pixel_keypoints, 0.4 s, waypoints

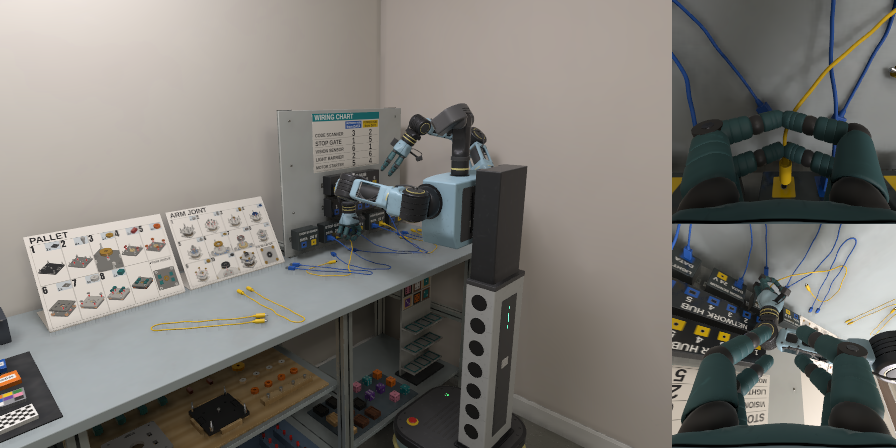R 210 -223 1831, -56 78 27, -12 25 -96, 25, tips 19 -20 131, 19 20 131, -19 20 131, -19 -20 131. L 63 79 1973, 4 97 23, -74 18 -64, 0, tips 19 4 109, 19 -6 111, -19 -6 110, -19 6 110. Base. Camera 626, -2 -97 -25

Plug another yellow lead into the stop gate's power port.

R567382500550417503550419497t500500500i500500500m500500500r500501500 L511486502t500491492i500516486m500514488r500486488 B500500500
